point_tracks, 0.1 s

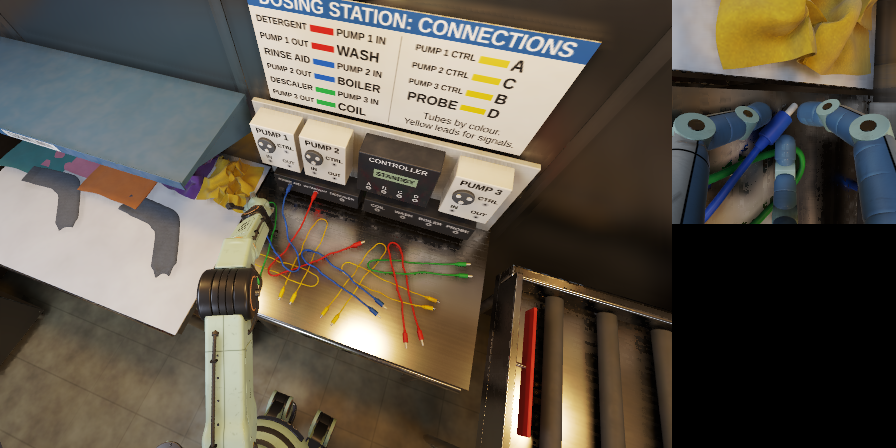R -292 -70 1174, -23 -24 94, 68 -73 -2, 24, tips 0 -20 146, 18 10 147, -16 11 146. Base. Camera 1909, -2 -48 -88
0: (256.4, 210.8, 1.061)
1: (252.4, 208.5, 1.175)
2: (260.5, 199.8, 1.174)
3: (0.000, -0.020, 0.146)
4: (0.018, 0.010, 0.147)
5: (-0.016, 0.011, 0.146)
base: (0.000, 0.000, 0.000)

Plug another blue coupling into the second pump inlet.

0: (257.3, 211.9, 1.065)
1: (253.9, 208.9, 1.178)
2: (260.6, 201.7, 1.177)
3: (0.000, -0.016, 0.146)
4: (0.014, 0.007, 0.147)
5: (-0.014, 0.008, 0.147)
